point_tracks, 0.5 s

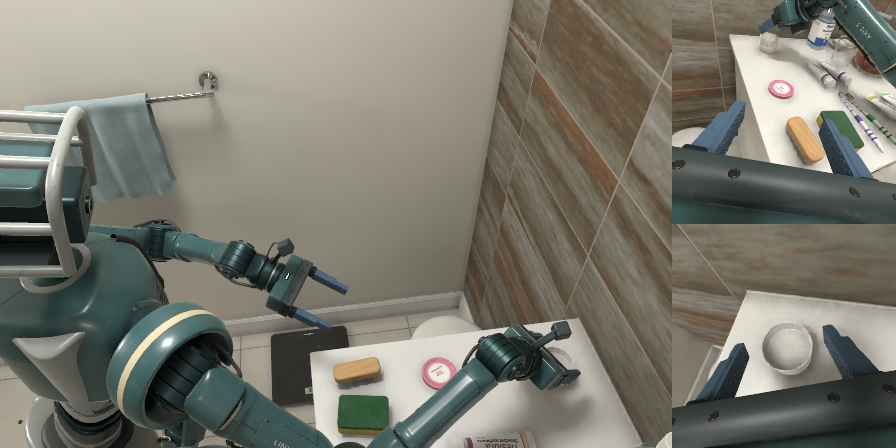R 409 247 1013, 70 16 70, 50 59 -63, 82. L -5 162 1057, 90 44 -1, -34 68 -64, 82. Camera 1002, -6 -70 -71
0: (524.1, 355.9, 0.929)
1: (533.4, 335.3, 1.045)
2: (574.4, 375.9, 0.981)
10: (277.7, 278.4, 1.058)
11: (323.3, 326.7, 1.024)
12: (341.4, 285.9, 1.090)

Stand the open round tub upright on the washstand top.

0: (514.4, 343.0, 0.866)
1: (525.3, 322.6, 0.982)
2: (568.7, 365.2, 0.917)
10: (277.5, 278.5, 1.058)
11: (323.2, 326.7, 1.024)
12: (341.2, 285.9, 1.090)
